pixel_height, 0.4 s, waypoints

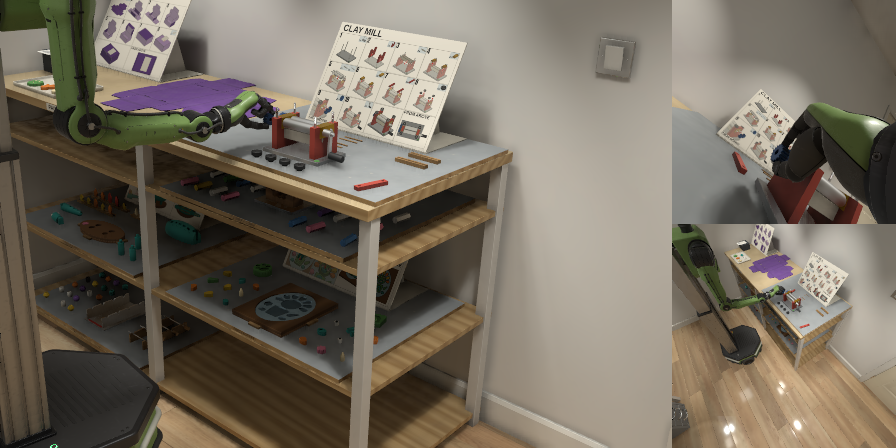R -155 566 2064, 68 53 50, 36 -84 41, 11, tips 15 28 124, 15 66 125, 7 44 67, -10 40 59. Base. Camera 652, 1 38 92, 100 -3 0

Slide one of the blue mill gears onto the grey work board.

R268120077469499524489t501507498i501493498m500501497r500501498 B500500500
